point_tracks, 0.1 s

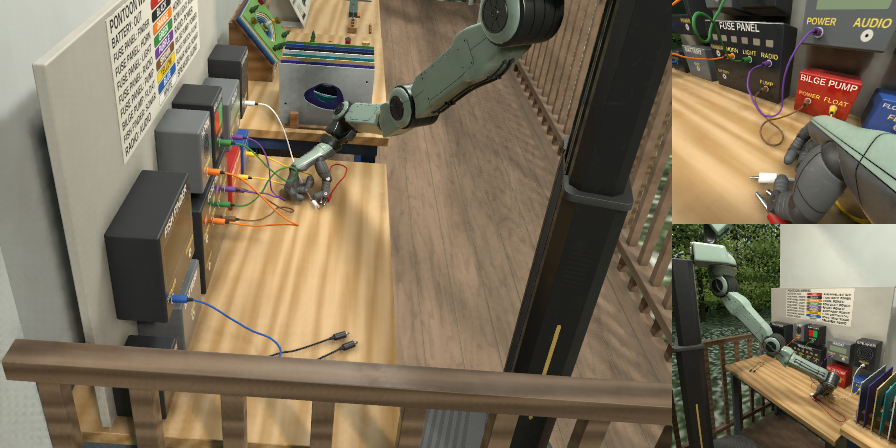R -75 -62 1856, 4 100 8, -99 5 -15, 10, tips 24 37 128, 23 78 131, 8 52 89, -14 48 79. Base. Camera 964, 6 -84 -54
0: (306.0, 156.8, 1.847)
1: (313.2, 200.3, 1.859)
2: (302.5, 200.8, 1.854)
3: (0.024, 0.037, 0.128)
4: (0.023, 0.078, 0.131)
5: (0.008, 0.052, 0.089)
6: (-0.014, 0.048, 0.079)
base: (0.000, 0.000, 0.000)

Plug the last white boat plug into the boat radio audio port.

0: (309.3, 159.6, 1.846)
1: (316.3, 203.2, 1.857)
2: (305.1, 203.6, 1.852)
3: (0.021, 0.034, 0.129)
4: (0.023, 0.078, 0.130)
5: (0.007, 0.053, 0.089)
